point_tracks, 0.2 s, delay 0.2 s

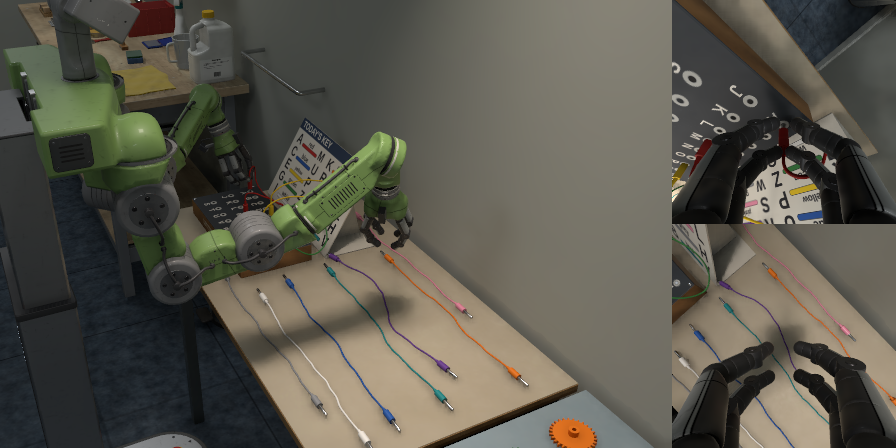R 115 29 1675, 7 66 74, 97 13 -21, 21, tips 18 -18 147, 18 19 146, -18 18 147, -18 -19 146. L -272 -136 2195, 38 85 37, 30 -49 82, 11, tips 18 14 147, 18 -12 148, -18 -9 146, -18 9 147. Base. Camera 1051, 1 -87 -49
0: (385.1, 199.2, 1.586)
1: (377.5, 234.9, 1.679)
2: (395.4, 237.2, 1.671)
3: (0.018, -0.018, 0.147)
4: (0.018, 0.019, 0.146)
5: (-0.018, 0.018, 0.147)
6: (-0.018, -0.019, 0.146)
10: (224.9, 140.5, 2.150)
11: (244.6, 174.5, 2.207)
12: (240.4, 179.1, 2.182)
13: (0.018, 0.014, 0.147)
14: (0.018, -0.012, 0.148)
15: (-0.018, -0.009, 0.146)
16: (-0.018, 0.009, 0.147)
base: (0.000, 0.000, 0.000)

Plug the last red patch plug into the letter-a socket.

0: (385.3, 199.3, 1.586)
1: (377.6, 234.9, 1.679)
2: (395.5, 237.2, 1.671)
5: (-0.018, 0.019, 0.147)
6: (-0.018, -0.020, 0.146)
10: (225.9, 147.2, 2.159)
11: (245.5, 180.8, 2.217)
12: (240.9, 185.9, 2.190)
13: (0.018, 0.015, 0.147)
14: (0.018, -0.015, 0.147)
15: (-0.018, 0.003, 0.141)
16: (-0.018, -0.001, 0.142)
